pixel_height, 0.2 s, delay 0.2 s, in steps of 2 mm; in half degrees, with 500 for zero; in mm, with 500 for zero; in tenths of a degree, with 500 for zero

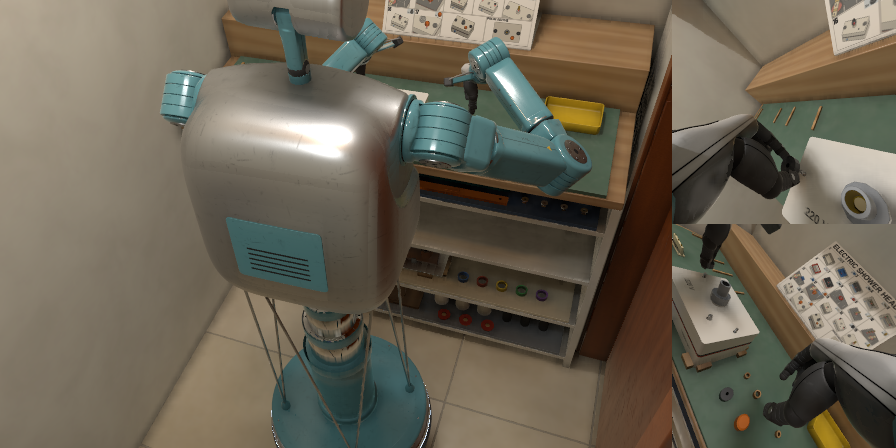R 223 1006 1260, 0 100 0, -1 0 100, 25, tips 15 19 124, 16 75 126, 6 44 74. L -60 1024 1395, 1 100 1, 59 0 -81, 9, tips 14 -31 123, 15 -65 125, 6 -45 63. Base. Camera 1984, -8 74 66, 99 10 0

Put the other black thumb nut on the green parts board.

R469101489t500499500i500500500m500500500 L349083481500511500491t507458476i509544474m500500500
